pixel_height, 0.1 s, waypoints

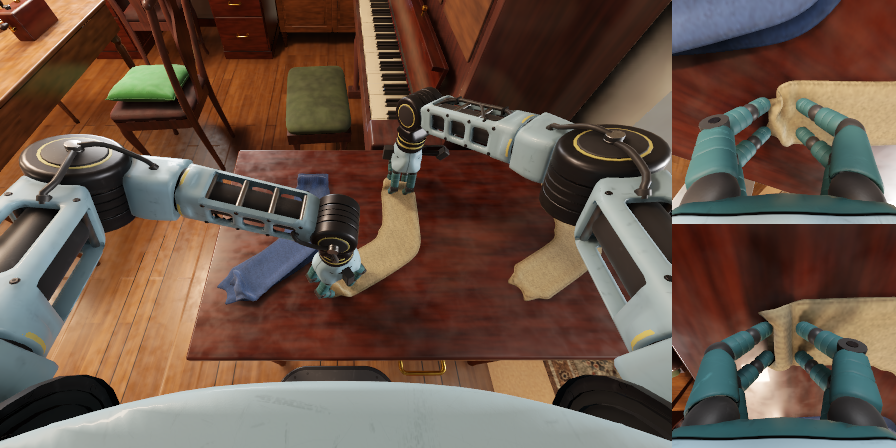R 161 560 470, 0 100 0, -6 0 -100, 23, tips 18 -19 131, 19 20 131, -19 20 131, -19 -20 131. L 0 560 209, 0 100 0, 86 0 52, 25, tips 18 20 130, 19 -22 131, -19 -23 131, -19 22 130. Base. Head 0 58. Camera 705, 0 85 53, 100 0 0

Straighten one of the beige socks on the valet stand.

R397184145500500501494t500504500i500497500m500497500r500502500 L337278143500500500496t500498500i500503500m500503500r500499500 B500500500 E498500
